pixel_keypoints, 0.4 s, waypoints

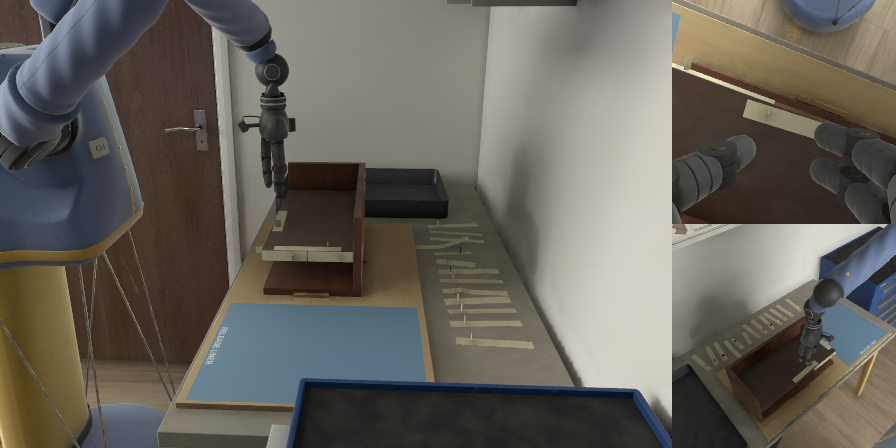R -143 -101 1505, 1 94 34, -23 -33 91, 44, tips 0 -34 176, 15 33 178, -15 33 178. Base. Camera 649, 0 -94 -34

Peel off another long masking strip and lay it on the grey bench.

R436382495447461498430450493t500500501i500500500m500501500 B500500500
